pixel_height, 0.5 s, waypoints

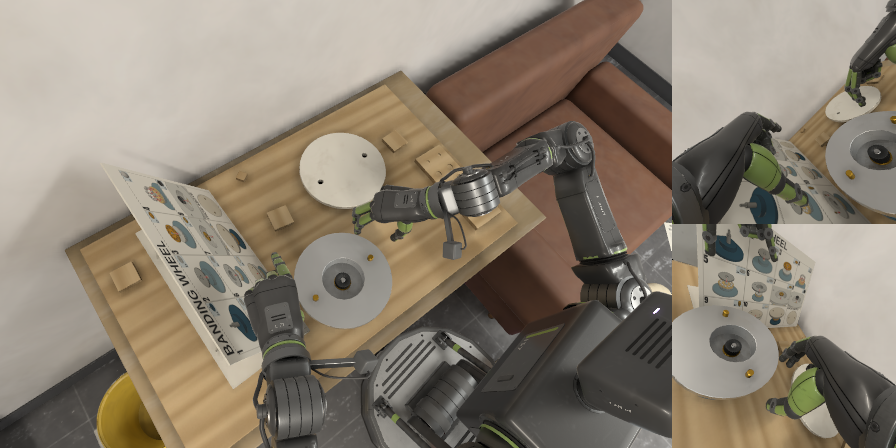R 142 739 316, -13 99 -2, -97 -12 22, 60, tips 15 10 125, 24 85 127, 6 83 126, -10 40 66, -21 39 60. L -39 667 172, -10 90 42, 24 43 -87, 71, tips 15 12 123, 15 -104 124, 6 -43 74, -10 -40 67, -21 -39 60. Base. Camera 904, 7 91 41, 100 -8 0

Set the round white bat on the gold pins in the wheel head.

R378171112476550506536t500479497i500520497m500523500r500500500l500500500 L282289237500500500499t501500500i500498500m500500500r500500500l500500500 B500500500
